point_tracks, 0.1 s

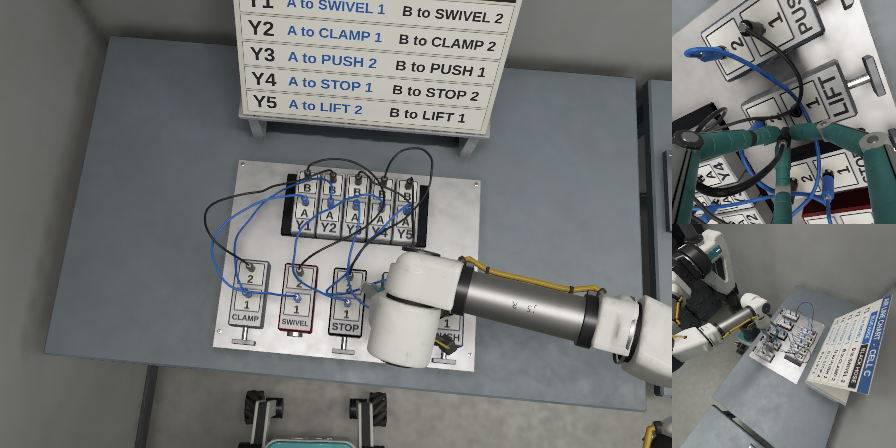R 96 126 1001, 5 -2 100, -87 48 5, 7, tips 0 -10 198, 10 6 199, -7 3 197. Base. Camera 1083, -1 -24 -97
0: (394.9, 308.6, 0.881)
1: (398.2, 293.4, 1.001)
2: (384.3, 301.0, 1.002)
3: (0.000, -0.010, 0.198)
4: (0.010, 0.006, 0.199)
5: (-0.007, 0.003, 0.197)
base: (0.000, 0.000, 0.000)

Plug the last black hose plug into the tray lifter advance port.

0: (394.3, 308.0, 0.882)
1: (395.8, 293.8, 1.001)
2: (385.5, 299.5, 1.002)
3: (0.000, -0.002, 0.195)
4: (-0.004, -0.003, 0.193)
5: (0.006, -0.003, 0.192)
